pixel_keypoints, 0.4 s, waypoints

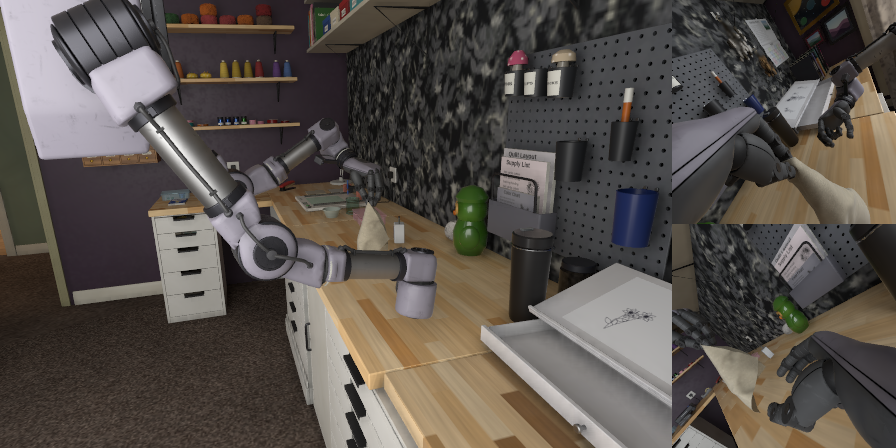R 135 106 1006, -54 -3 84, 83 -18 53, 36, tips 14 21 124, 23 72 126, 5 72 125, -11 40 66, -27 38 60. L 98 -63 1127, 24 97 2, -73 16 66, 0, tips 14 -39 126, 21 -50 126, 5 -48 126, -12 -41 59, -27 -39 53. Base. Camera 495, -4 -97 -26

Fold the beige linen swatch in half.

R587571502544566499558559497t500500500i500500501r500500500l500500500 L523404500532466502537464498t501489497i499506498m500504498r500500500l500500501 B500500500
